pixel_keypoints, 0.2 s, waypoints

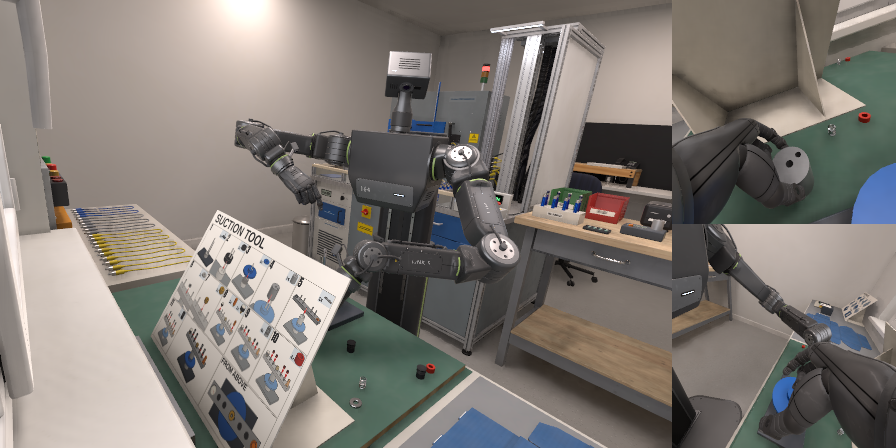R -67 -55 962, 27 80 54, 67 25 -70, 39, tips 13 4 104, 13 75 105, 5 37 62, -8 33 55, -18 33 50. L -61 216 782, -37 79 49, 65 -16 74, 25, tips 12 -12 105, 19 -64 106, 5 -36 56, -8 -34 50, -18 -34 45. Base. Camera 1273, 8 -96 -27

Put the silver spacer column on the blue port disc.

R461411500467466503483472497t500500500i500500500m500500500r500500500l500500499 L491582498477635491467643505t504481497i496521495m500500499r500499498l500499498 B500500500
